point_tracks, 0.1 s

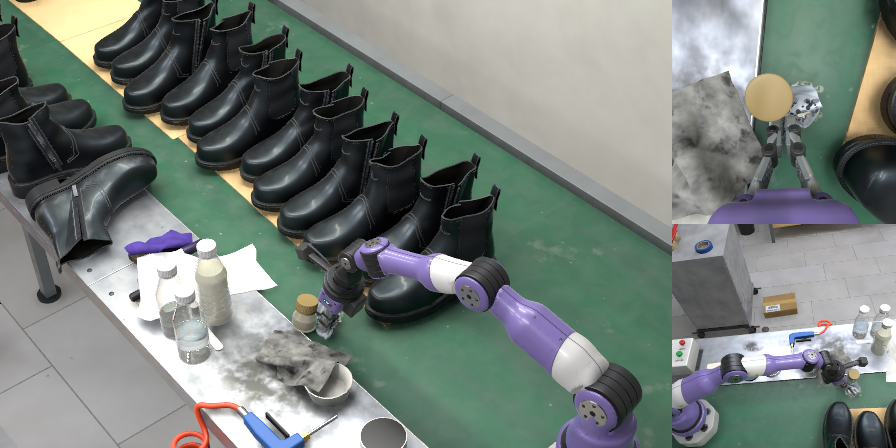R -15 170 1940, -22 58 79, 65 -51 56, 1. Camera 1402, -4 -76 -65
0: (342.2, 284.2, 1.845)
1: (322.5, 324.7, 1.934)
2: (330.6, 317.8, 1.946)

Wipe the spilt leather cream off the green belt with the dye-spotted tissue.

0: (343.1, 282.8, 1.848)
1: (323.7, 322.9, 1.937)
2: (331.4, 316.5, 1.948)
